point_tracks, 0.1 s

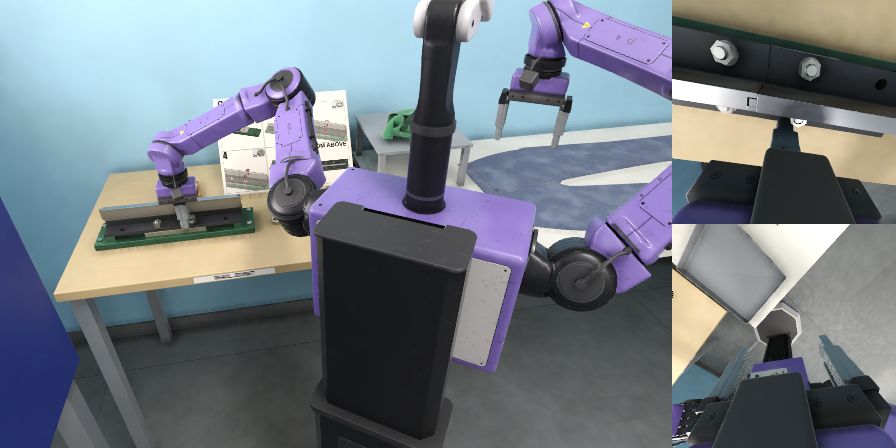R 374 -172 888, 1 83 56, 91 23 -35, 94. L -403 -5 1209, 2 83 56, 98 -12 14, 0. Base. Camera 1527, -1 -83 -56
0: (540.4, 73.4, 0.821)
1: (495.5, 130.8, 0.908)
2: (556.9, 140.0, 0.869)
10: (174.4, 181.6, 1.142)
11: (187.9, 220.7, 1.211)
12: (180.2, 221.6, 1.208)
base: (0.000, 0.000, 0.000)

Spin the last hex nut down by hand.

0: (540.9, 73.5, 0.822)
1: (496.0, 131.0, 0.909)
2: (557.3, 140.2, 0.869)
10: (173.4, 180.5, 1.145)
11: (186.7, 219.5, 1.214)
12: (178.8, 220.4, 1.211)
